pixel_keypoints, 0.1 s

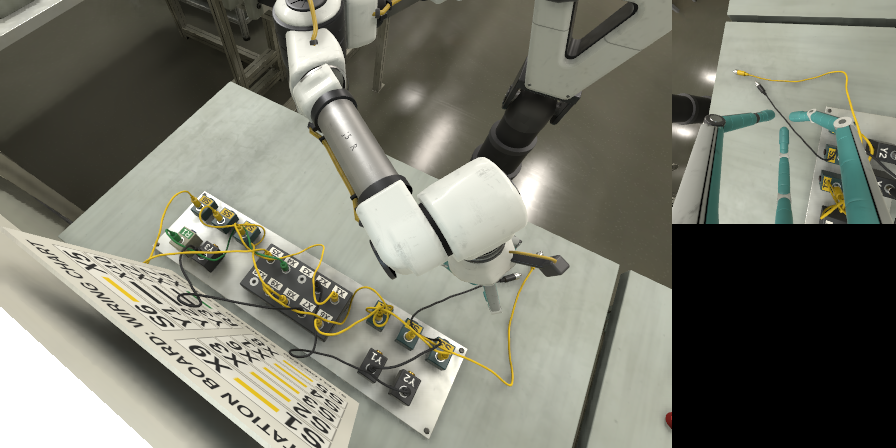R 252 100 555, 42 40 82, -73 68 4, 22, tips 0 -22 199, 13 8 199, -13 8 200. Base. Camera 688, -2 -46 -89

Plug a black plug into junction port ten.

R643563560665573536647592549t500500500i500500500m500500500 B500500500
